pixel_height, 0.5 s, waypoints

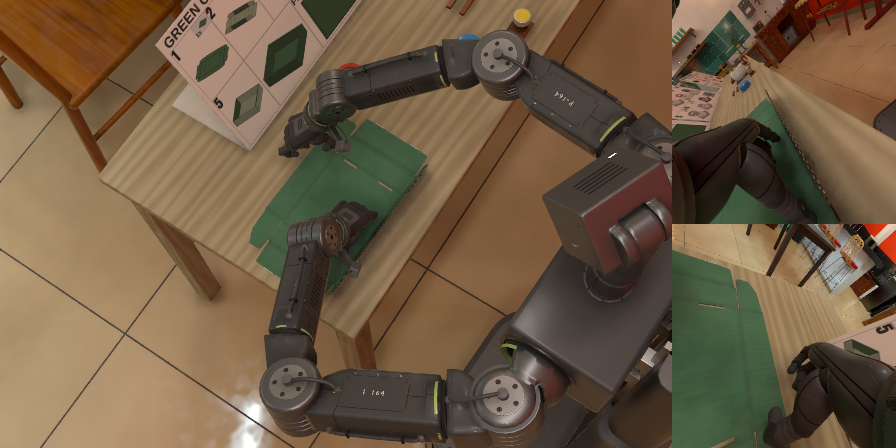R -174 1687 789, 19 98 2, -98 19 -10, 30, tips 13 10 91, 13 69 91, 5 37 62, -8 34 55, -18 33 50. L -86 1700 625, 0 100 0, -59 0 -81, 64, tips 13 13 102, 13 -91 103, 5 -37 63, -9 -34 56, -18 -33 50. Base. Camera 1709, -7 93 36, 100 8 0

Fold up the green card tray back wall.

R313159000500500500499t500500500i500501500m500500500r501500500l500500500 L358237000500500499485t502493501i501504501m500500500r500500500l500500500 B500500500
